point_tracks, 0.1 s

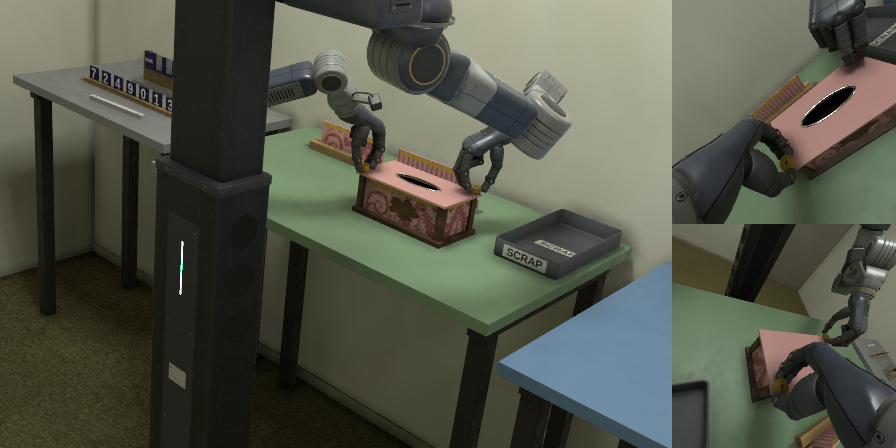R 291 -79 1928, -10 91 39, -99 -4 -15, 18, tips 16 30 124, 23 63 125, 6 63 125, -10 42 56, -22 42 51. L 61 -130 1985, -9 91 39, -71 22 -67, 18, tips 15 -29 124, 25 -62 125, 6 -64 125, -10 -43 56, -22 -42 51. Base. Camera 764, 10 -91 -39
0: (485.0, 129.5, 1.881)
1: (484.3, 185.1, 1.931)
2: (466.7, 184.2, 1.925)
3: (0.016, 0.030, 0.124)
4: (0.023, 0.063, 0.125)
5: (0.006, 0.063, 0.125)
6: (-0.010, 0.042, 0.056)
7: (-0.022, 0.042, 0.051)
10: (369.8, 107.8, 1.937)
11: (357.6, 163.5, 1.972)
12: (369.9, 160.4, 1.998)
13: (0.015, -0.029, 0.124)
14: (0.025, -0.062, 0.125)
15: (0.006, -0.064, 0.125)
16: (-0.010, -0.043, 0.056)
17: (-0.022, -0.042, 0.051)
base: (0.000, 0.000, 0.000)

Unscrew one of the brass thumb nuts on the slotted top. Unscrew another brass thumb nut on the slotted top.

0: (484.8, 129.3, 1.881)
1: (480.5, 184.8, 1.930)
2: (470.0, 184.3, 1.927)
3: (0.014, 0.045, 0.120)
4: (0.023, 0.057, 0.123)
5: (0.006, 0.053, 0.121)
6: (-0.011, 0.042, 0.056)
7: (-0.021, 0.041, 0.052)
10: (369.7, 107.9, 1.938)
11: (359.6, 162.9, 1.978)
12: (367.1, 161.1, 1.993)
13: (0.016, -0.039, 0.121)
14: (0.023, -0.056, 0.124)
15: (0.006, -0.058, 0.123)
17: (-0.021, -0.041, 0.051)
